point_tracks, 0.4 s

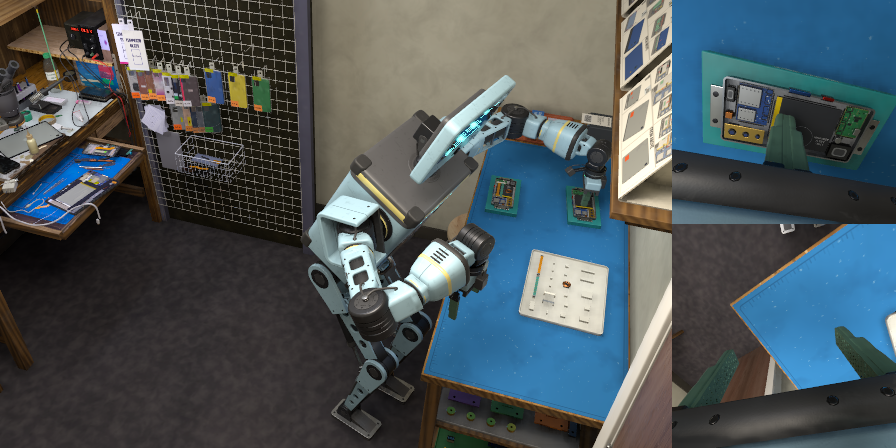R 336 201 1730, 0 76 65, 61 -51 60, 110. L 870 -76 2315, -1 76 64, 23 -62 75, 0. Base. Camera 2329, 0 -76 -65
0: (469.5, 267.0, 1.652)
1: (450.8, 314.7, 1.691)
2: (475.5, 285.8, 1.769)
10: (592.6, 173.5, 2.238)
11: (583.4, 199.7, 2.323)
12: (583.7, 203.1, 2.308)
base: (0.000, 0.000, 0.000)

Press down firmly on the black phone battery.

0: (469.5, 267.0, 1.652)
1: (450.8, 314.8, 1.691)
2: (475.4, 285.8, 1.769)
10: (591.3, 169.3, 2.244)
11: (582.2, 191.1, 2.348)
12: (583.3, 203.2, 2.296)
